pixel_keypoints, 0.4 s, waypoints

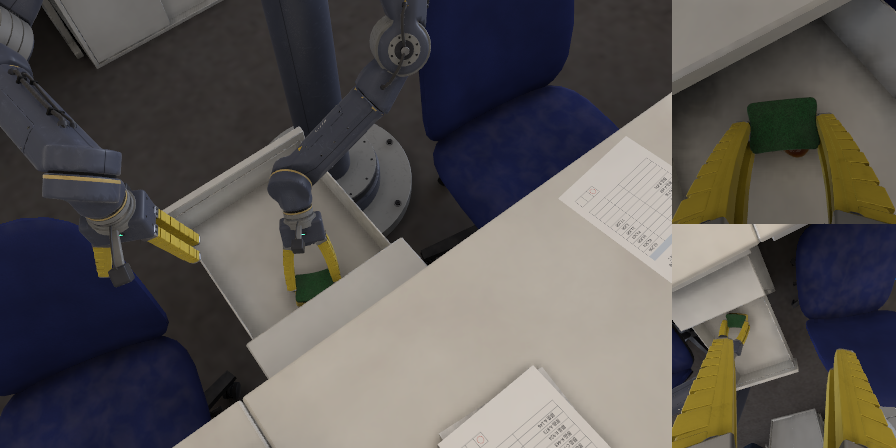R -289 54 966, 10 49 87, -99 16 2, 110. L -48 127 1356, 19 90 39, -98 20 0, 78. Camera 1751, -10 -49 -87

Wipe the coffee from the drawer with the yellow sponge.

R286494500 L481518503472597503512584503
